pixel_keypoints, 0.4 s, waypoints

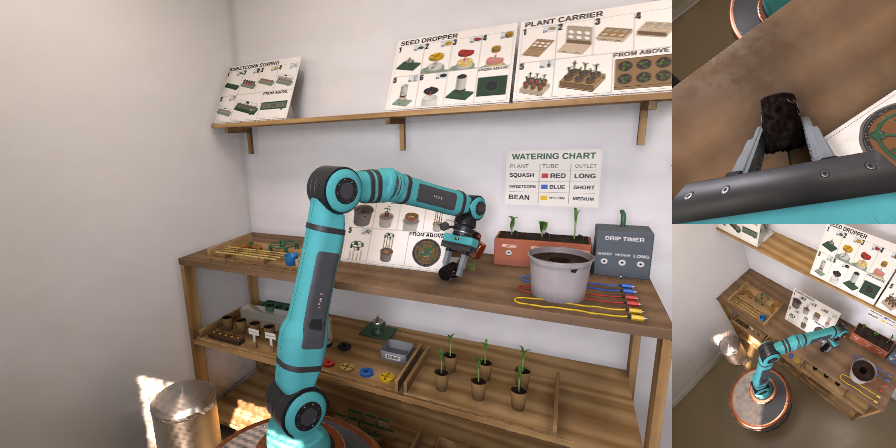R 388 157 1400, -29 96 -6, -63 -14 76, 48. Base. Camera 501, -5 -98 -22

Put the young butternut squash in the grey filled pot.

R623505488622560491607555486 B500500500
